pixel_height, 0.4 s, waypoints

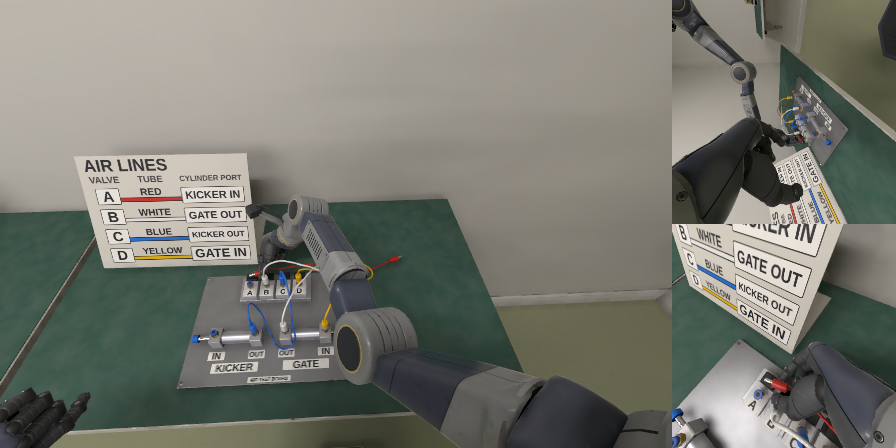R -187 639 425, -38 75 -53, -34 42 84, 10, tips 15 29 124, 15 65 125, 7 43 75, -10 40 66, -21 39 59. L -390 471 97, -8 62 78, -100 -1 -10, 41, tips 16 -8 124, 15 -85 125, 6 -44 74, -10 -40 66, -21 -39 60. Base. Camera 696, 0 74 68, 100 0 0

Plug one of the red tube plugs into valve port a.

R260270056500500500492t500505500i501495500m500500500r500500500l501500500 L050403225500500500499t500500500i500500500m500500500r500500499l500500500
